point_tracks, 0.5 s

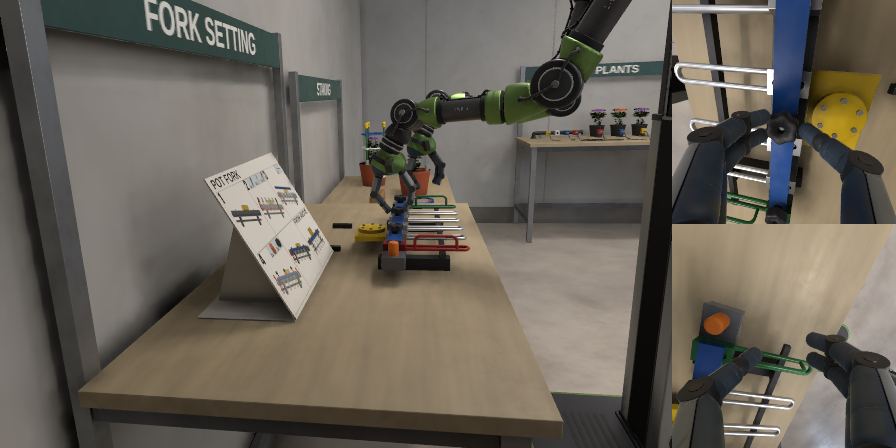R 280 -129 1566, 20 94 28, 94 -27 22, 46, tips 0 -32 145, 12 31 147, -12 31 147. L 158 -46 1330, 20 96 21, -96 16 23, 30, tips 0 24 145, 12 -23 146, -12 -24 147. Base. Camera 396, -4 -97 -24
0: (419.8, 142.8, 1.532)
1: (416.2, 183.7, 1.559)
2: (435.4, 178.3, 1.574)
3: (0.000, -0.032, 0.145)
4: (0.012, 0.031, 0.147)
5: (-0.012, 0.031, 0.147)
10: (387.1, 160.2, 1.306)
11: (386.0, 206.8, 1.336)
12: (405.0, 203.6, 1.325)
13: (0.000, 0.024, 0.145)
14: (0.012, -0.023, 0.146)
15: (-0.012, -0.024, 0.147)
base: (0.000, 0.000, 0.000)

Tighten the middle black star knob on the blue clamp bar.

0: (419.9, 142.8, 1.532)
1: (416.3, 183.7, 1.559)
2: (435.4, 178.3, 1.574)
3: (0.000, -0.032, 0.146)
5: (-0.012, 0.030, 0.147)
10: (391.6, 160.2, 1.282)
11: (389.9, 209.0, 1.304)
12: (402.5, 200.1, 1.350)
13: (0.000, 0.031, 0.145)
14: (0.012, -0.030, 0.147)
15: (-0.012, -0.031, 0.147)
